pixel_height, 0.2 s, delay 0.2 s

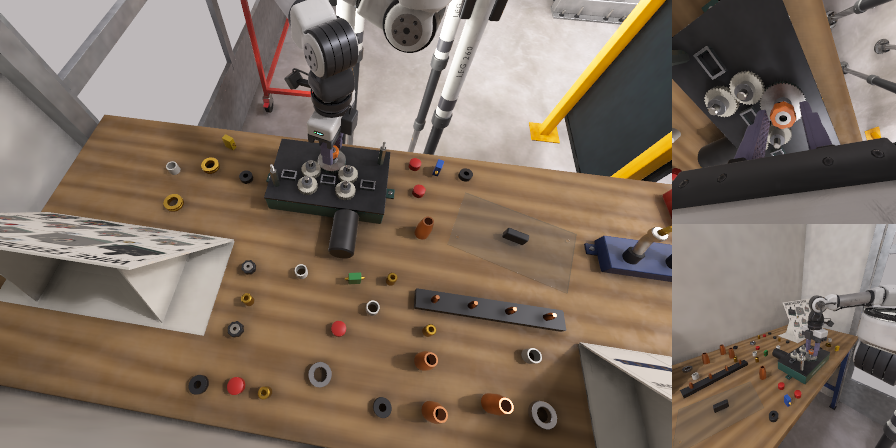R -7 519 429, 0 100 0, 39 0 92, 38. Base. Camera 609, 0 90 44, 100 0 0

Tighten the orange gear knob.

R331150090500403501500 B500500500
